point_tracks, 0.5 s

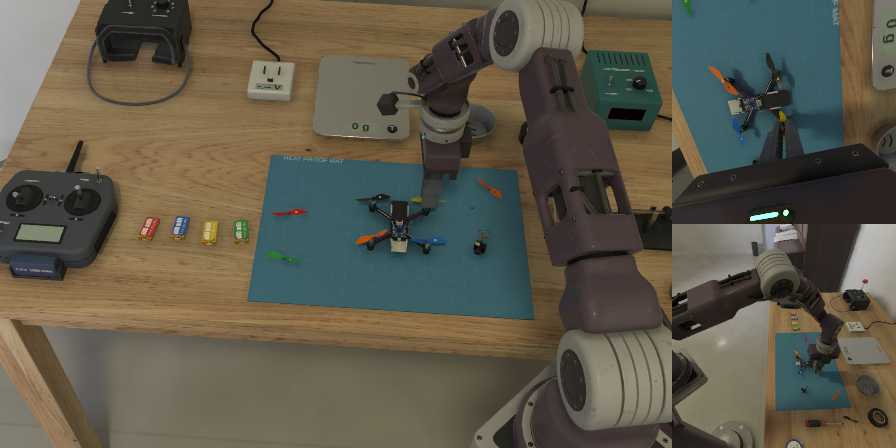R 146 -44 1212, -3 64 77, 1 -77 64, 7. Camera 952, 2 -64 -77
0: (438.1, 139.7, 1.120)
1: (428.9, 201.5, 1.203)
2: (427.6, 188.4, 1.221)

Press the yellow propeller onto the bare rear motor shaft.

0: (437.7, 141.5, 1.122)
1: (428.4, 201.2, 1.208)
2: (427.5, 191.7, 1.221)
